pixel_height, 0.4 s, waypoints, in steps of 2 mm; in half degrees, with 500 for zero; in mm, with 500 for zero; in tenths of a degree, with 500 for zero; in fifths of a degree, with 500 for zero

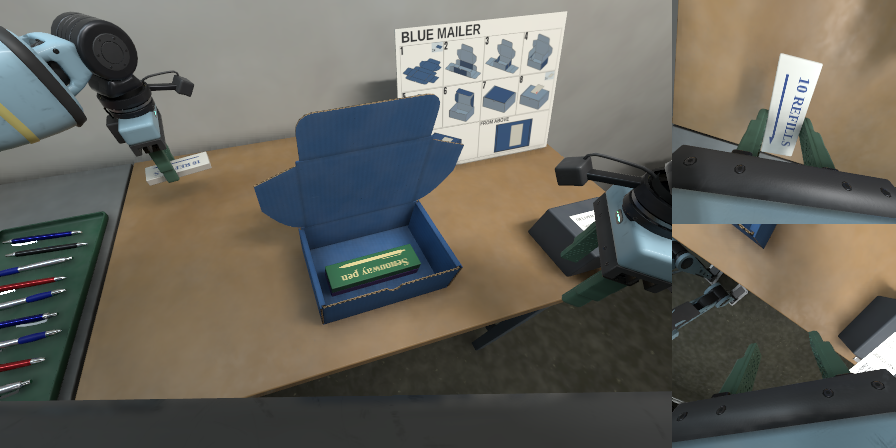R 315 330 172, -1 100 0, 43 0 90, 61. L -320 357 414, 0 100 0, 43 0 -90, 39. Base. Head -1 52. Camera 1317, 0 79 61, 100 0 0

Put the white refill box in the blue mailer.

R574273494 L180166486500549500487 B500500500
